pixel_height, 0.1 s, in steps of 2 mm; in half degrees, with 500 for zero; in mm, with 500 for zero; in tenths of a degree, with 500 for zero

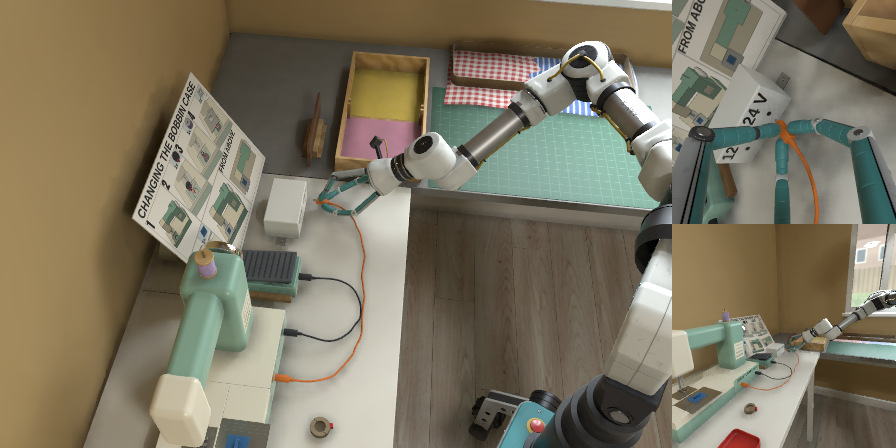R -16 1192 982, -79 61 6, 61 79 -5, 10, tips 0 -11 197, 12 4 198, -11 3 198. Base. Camera 1982, 1 79 61, 100 -1 0

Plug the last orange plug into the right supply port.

R322200394501497499490i495499498m505499498 B500500500
